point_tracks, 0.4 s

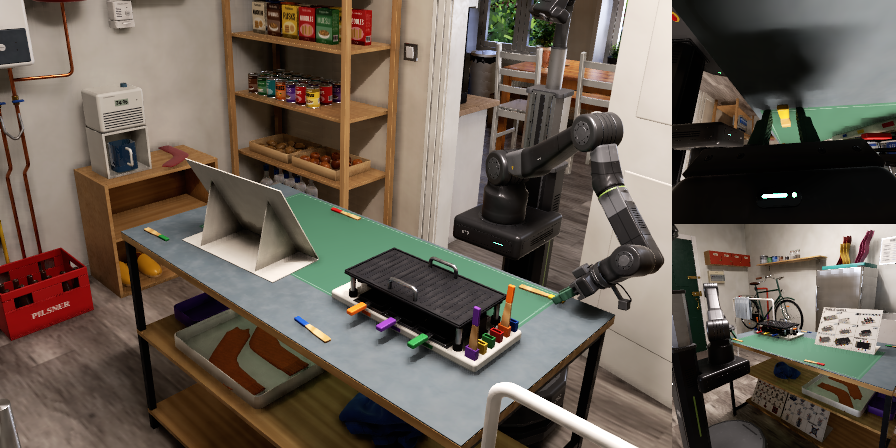R 601 193 1700, -52 47 72, -67 29 -68, 34. Base. Camera 875, 1 -92 -40
0: (596.4, 277.1, 1.614)
1: (564.3, 291.7, 1.718)
2: (555.5, 299.1, 1.682)
base: (0.000, 0.000, 0.000)

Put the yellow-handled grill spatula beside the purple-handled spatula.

0: (596.6, 278.6, 1.614)
1: (561.7, 295.2, 1.707)
2: (558.4, 298.0, 1.693)
